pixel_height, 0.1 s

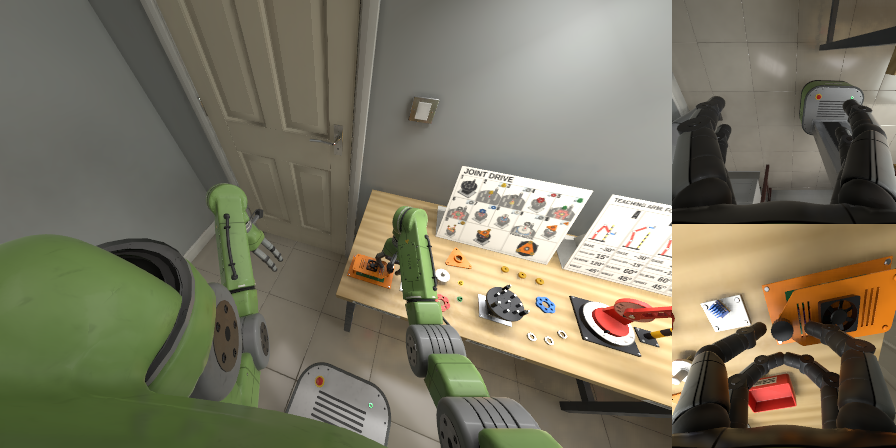R 203 731 386, 0 100 0, -87 0 48, 41, tips 19 -27 146, 18 31 147, -18 5 139, -18 -6 140. L -254 627 364, 0 100 0, 94 0 -35, 126, tips 18 74 147, 18 -74 147, -18 -74 147, -18 74 147. Base. Camera 792, 0 79 62, 100 0 0

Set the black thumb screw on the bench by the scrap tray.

R393265062500538500501i500500500m500485491r500515491 B500500500
